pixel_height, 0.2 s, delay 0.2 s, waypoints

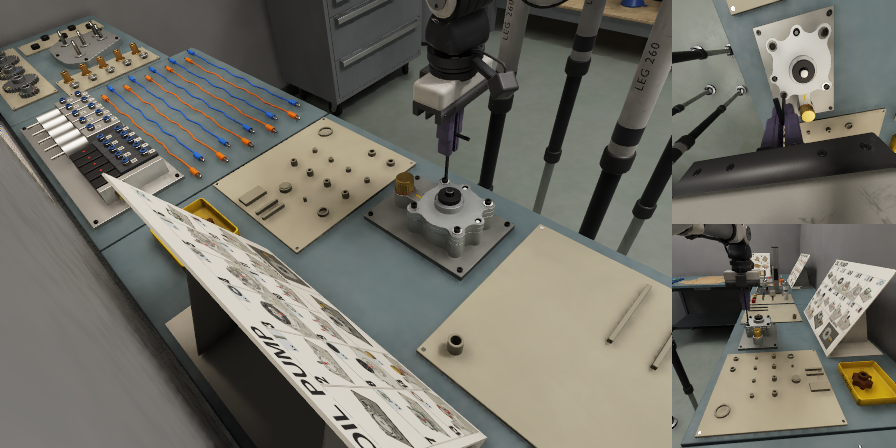R 119 400 542, 0 100 2, -73 1 -69, 4. Base. Camera 527, -9 71 70, 99 13 0

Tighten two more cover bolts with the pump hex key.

R447145125500515500496 B499500500
